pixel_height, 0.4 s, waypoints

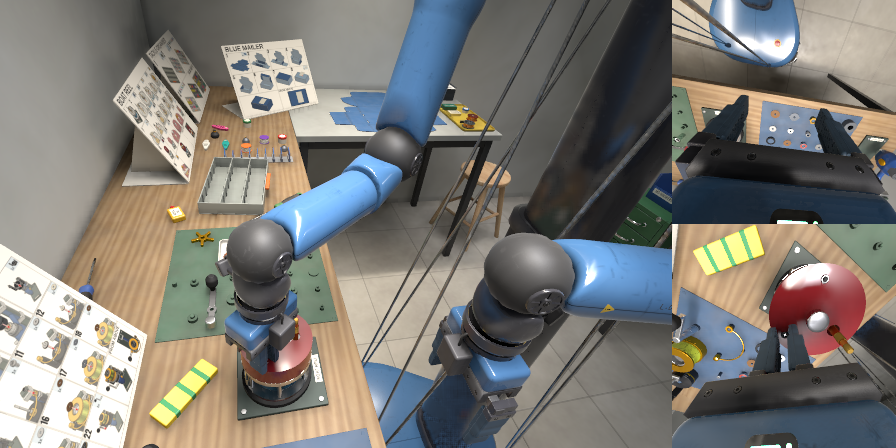R -63 516 319, 0 100 0, 57 0 82, 16. L 202 453 244, 0 100 0, 21 0 -98, 94. Base. Camera 645, 6 61 79, 100 -9 0

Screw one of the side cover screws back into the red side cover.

R263357128500504500484 L456391192
